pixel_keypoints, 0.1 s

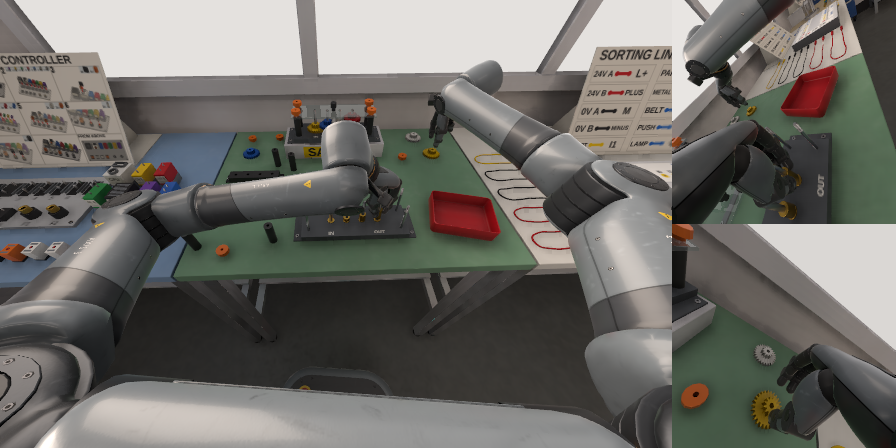R 320 -275 718, 0 63 78, 16 -77 62, 33, tips 16 23 124, 26 72 125, 6 72 124, -13 40 67. L 103 -35 532, -1 62 78, -75 51 -42, 7, tips 17 -35 123, 25 -59 125, 6 -57 125, -14 -42 57. Base. Camera 1251, 0 -62 -78

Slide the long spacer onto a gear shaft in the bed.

R613312500599379495597364504t500500500i500500500r500500500 L551419510539483512545477506t501496499i500502500m500501500r500500500 B500500500
